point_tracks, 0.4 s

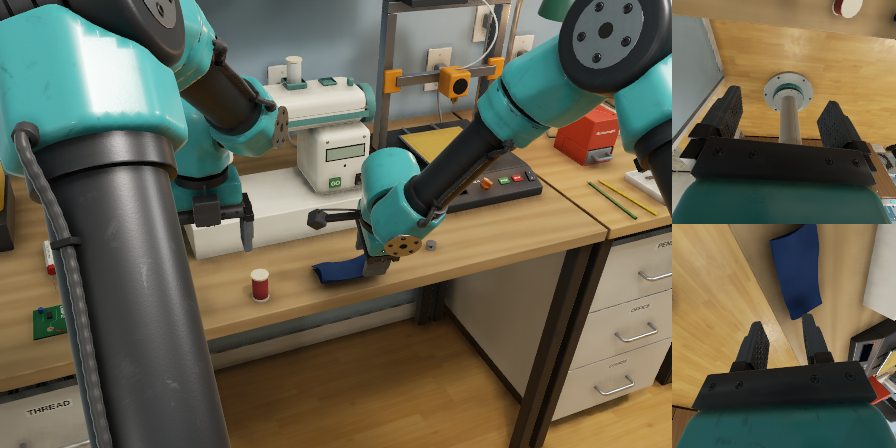R 59 54 1044, -11 60 80, -20 -80 57, 43. L -175 26 849, -3 83 56, 96 -14 26, 94. Camera 699, 3 -83 -56
0: (382.6, 211.3, 0.948)
1: (374.7, 270.8, 1.026)
2: (365.9, 239.7, 1.062)
10: (198.9, 164.0, 0.782)
11: (248.3, 235.9, 0.864)
12: (163.8, 247.8, 0.834)

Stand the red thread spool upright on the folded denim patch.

0: (433.9, 183.6, 0.949)
1: (428.7, 260.7, 1.004)
2: (409.1, 208.5, 1.075)
10: (245.5, 190.1, 0.850)
11: (287.2, 254.6, 0.931)
12: (210.3, 265.9, 0.903)
